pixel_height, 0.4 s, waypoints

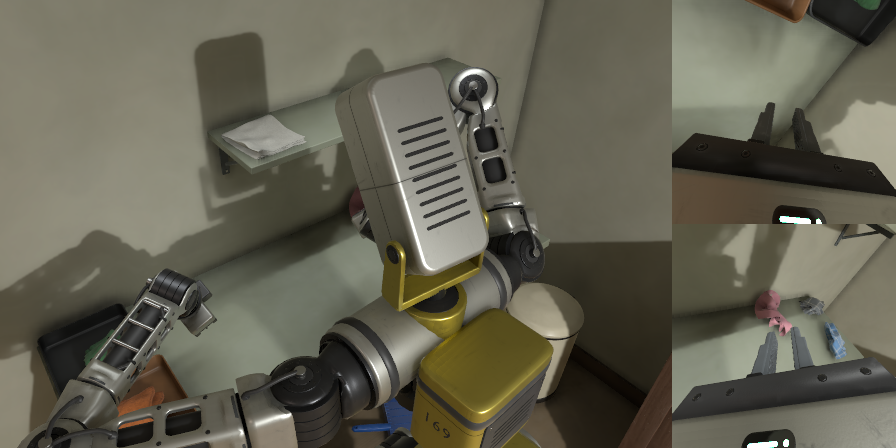R 100 688 982, 10 41 91, 85 -51 14, 20. L -274 777 747, -7 81 58, -67 -47 58, 26. Base. Camera 917, 0 60 80, 100 0 0

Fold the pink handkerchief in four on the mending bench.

R389220145505542531500 L194311140
